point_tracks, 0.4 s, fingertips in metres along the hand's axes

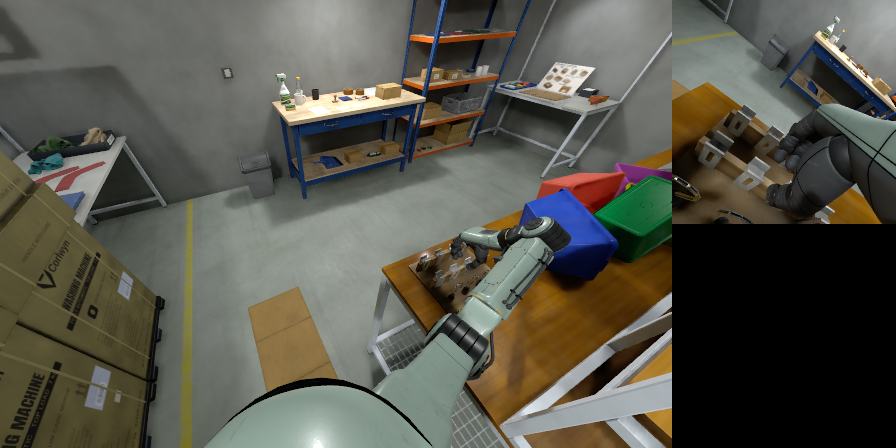R 435 122 783, 3 72 69, -41 -62 67, 30, tips 19 31 148, 31 80 150, 8 81 150, -13 48 79. Base. Head -10 43. Camera 733, -2 -73 -69
0: (477.0, 234.5, 0.700)
1: (469.0, 264.3, 0.766)
2: (457.5, 253.6, 0.799)
3 thumb: (0.019, 0.031, 0.148)
4 index: (0.031, 0.080, 0.150)
5 middle: (0.008, 0.081, 0.150)
6 ring: (-0.013, 0.048, 0.079)
base: (0.000, 0.000, 0.000)
head: (-0.178, 0.752)

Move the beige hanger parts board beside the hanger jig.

0: (475.8, 236.8, 0.708)
1: (467.2, 265.5, 0.776)
2: (457.1, 256.1, 0.806)
3 thumb: (0.019, 0.035, 0.148)
4 index: (0.031, 0.077, 0.150)
5 middle: (0.008, 0.077, 0.150)
6 ring: (-0.013, 0.049, 0.079)
head: (-0.180, 0.753)
